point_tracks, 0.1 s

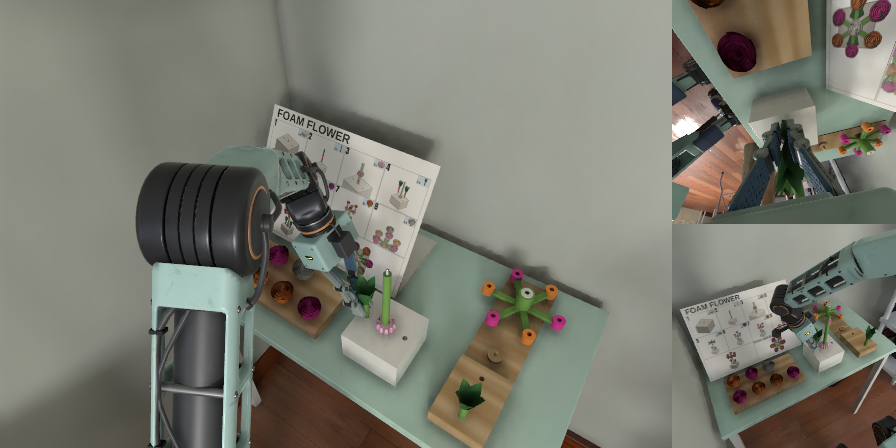R 45 146 861, 41 78 47, 58 -62 53, 12. Base. Camera 842, -6 -68 -73
0: (332.7, 252.8, 0.805)
1: (354.2, 307.2, 0.853)
2: (363.6, 295.3, 0.870)
base: (0.000, 0.000, 0.000)

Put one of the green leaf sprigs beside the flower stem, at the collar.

0: (333.1, 254.7, 0.809)
1: (356.2, 306.5, 0.860)
2: (362.1, 298.9, 0.871)
